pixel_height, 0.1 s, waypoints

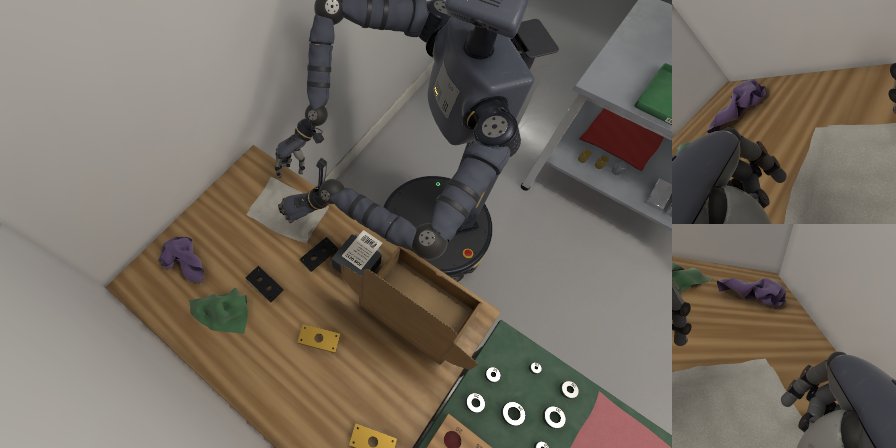R -218 1284 835, -3 93 -38, -96 -13 -26, 36, tips 15 12 124, 15 82 125, 7 44 74, -10 41 66, -22 40 59. L -198 1284 690, -15 97 17, 98 13 13, 36, tips 15 -11 125, 15 -82 125, 7 -43 74, -10 -40 66, -21 -39 60. Base. Camera 1386, -4 89 44, 100 5 0

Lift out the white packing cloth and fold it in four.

R291174098497520497499t500500500i500500500m500500500r500500500l500500499 L289209097500519498499t500500500i500500500m500500500r500500500l500500500 B500500500
